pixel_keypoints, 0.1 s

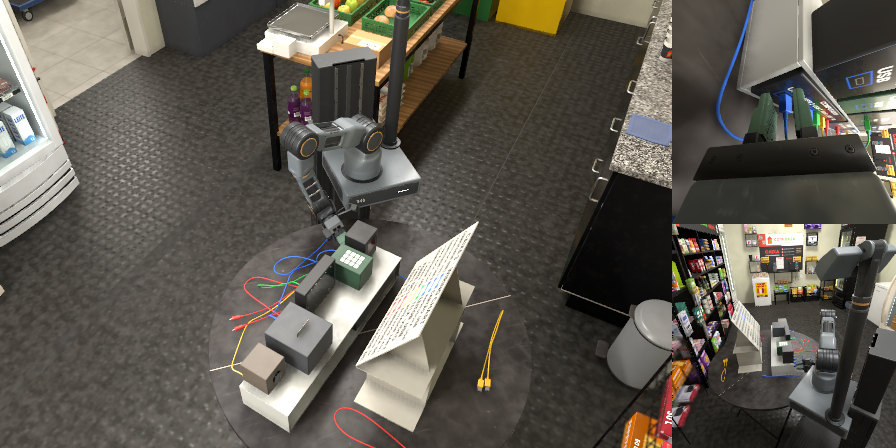R 41 74 1973, 55 77 -31, -12 -29 -95, 23. Base. Camera 1535, 1 -70 -72

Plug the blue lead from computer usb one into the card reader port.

R490488494511528499509526498 B500500500
